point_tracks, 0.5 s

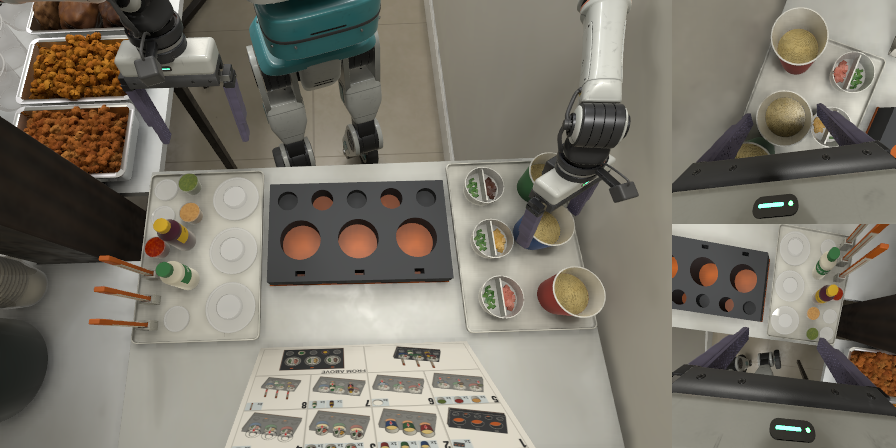R -228 -157 649, 2 48 87, -100 3 1, 128. L 429 1 751, 20 56 81, -85 50 -14, 120. Camera 807, -2 -30 -96
0: (176.3, 75.1, 0.544)
1: (246.1, 131.0, 0.648)
2: (161.3, 133.8, 0.650)
10: (566.7, 185.3, 0.654)
11: (521.0, 241.0, 0.741)
12: (575.1, 206.1, 0.760)

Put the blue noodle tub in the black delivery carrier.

0: (176.1, 75.1, 0.544)
1: (245.9, 131.0, 0.648)
2: (161.2, 133.8, 0.650)
10: (566.7, 185.5, 0.654)
11: (526.2, 237.8, 0.743)
12: (570.1, 209.5, 0.758)
